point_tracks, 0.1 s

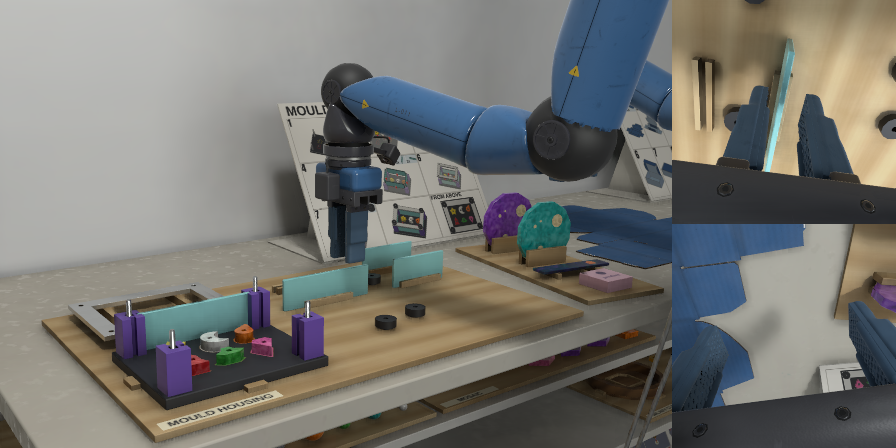R 442 -96 1414, -1 98 21, -77 13 -62, 94. L 16 38 1077, -1 98 21, 58 17 -80, 26. Base. Camera 345, 1 -98 -21
0: (577.7, 106.0, 1.388)
1: (590.3, 168.5, 1.449)
2: (554.7, 173.9, 1.378)
10: (347.2, 165.9, 1.052)
11: (356.2, 253.5, 1.059)
12: (337.0, 246.9, 1.095)
base: (0.000, 0.000, 0.000)

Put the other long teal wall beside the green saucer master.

0: (577.8, 106.0, 1.388)
1: (590.3, 168.6, 1.449)
2: (554.8, 174.0, 1.379)
10: (346.8, 166.3, 1.052)
11: (355.9, 253.9, 1.059)
12: (336.5, 247.2, 1.096)
